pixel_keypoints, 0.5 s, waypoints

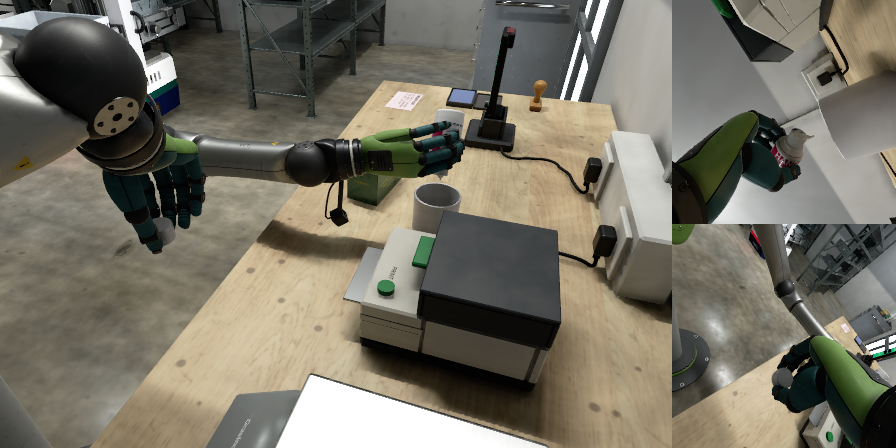R -190 7 489, 1 81 59, -17 -58 79, 22, tips 14 29 124, 20 65 126, 4 66 125, -12 60 121, -27 62 109. L 176 -124 756, 83 -36 43, -54 -28 79, 36, tips 19 -22 124, 21 -73 125, 4 -73 125, -13 -70 121, -28 -67 110. Camera 502, -1 -81 -59

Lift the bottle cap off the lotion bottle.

R289350500319519513322497488t503528489i500479492m500491497r500500500l500500500 L549419500597382492616388508t502453479i499527491m501516495r501505499l500500500
